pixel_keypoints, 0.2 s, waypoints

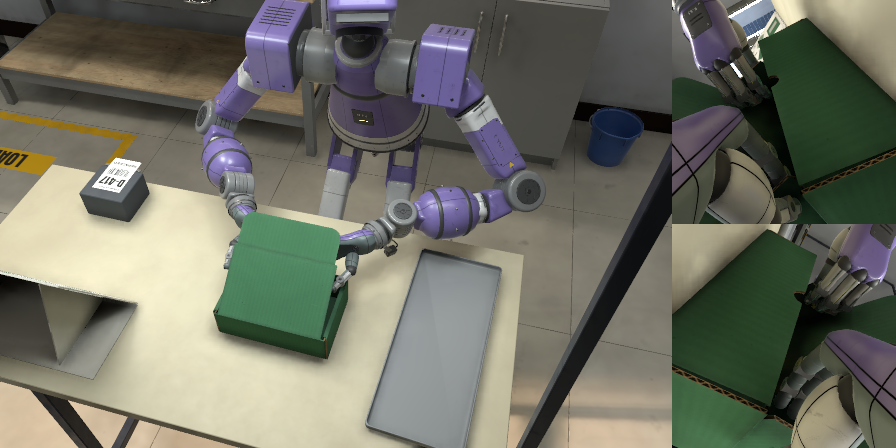R -202 91 1285, -36 76 -54, 92 20 -33, 36, tips 15 17 124, 21 70 125, 4 68 125, -12 70 122. L -11 128 1250, -26 80 -54, 97 24 -10, 0, tips 17 -40 122, 20 -53 124, 5 -52 124, -13 -51 122. Base. Camera 1916, -2 -67 -74

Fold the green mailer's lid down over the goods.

R428495501395556501415564502t500504500i500501500m500503500r499502500 L508520499498592501489589501t502476488i500518490m500507497r500500501 B500500500
